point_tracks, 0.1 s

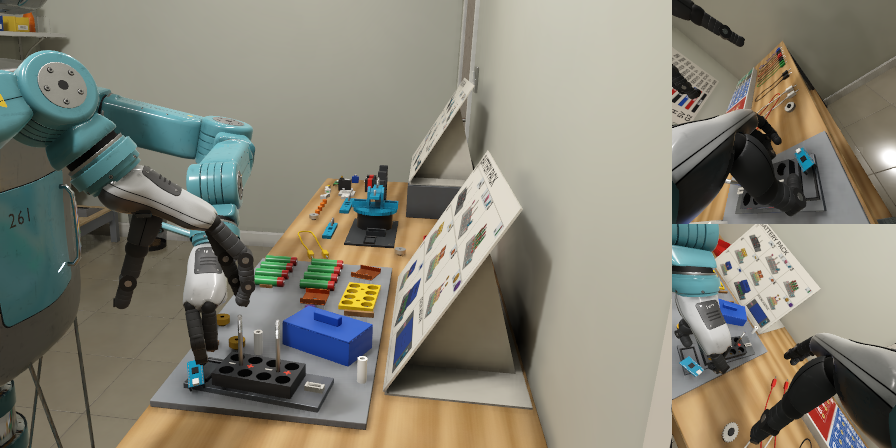R -156 71 614, -2 96 28, 98 -4 21, 96, tips 15 -12 123, 21 106 124, 4 106 125. L -171 165 779, -2 96 28, -14 -28 95, 33, tips 16 -13 110, 15 -80 110, 6 -43 74. Camera 442, 2 -96 -28
0: (175.0, 177.1, 0.580)
1: (122.0, 296.2, 0.602)
2: (239.1, 288.7, 0.626)
3: (0.015, -0.012, 0.123)
4: (0.021, 0.106, 0.124)
5: (0.004, 0.106, 0.125)
10: (199.5, 263.5, 0.746)
11: (204.9, 340.9, 0.805)
12: (201.9, 360.9, 0.754)
13: (0.016, -0.013, 0.110)
14: (0.015, -0.080, 0.110)
15: (0.006, -0.043, 0.074)

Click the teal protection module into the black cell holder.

0: (175.1, 177.2, 0.580)
1: (122.0, 296.3, 0.602)
2: (239.2, 288.8, 0.626)
10: (196.1, 268.6, 0.740)
11: (203.3, 342.8, 0.805)
12: (201.1, 364.7, 0.755)
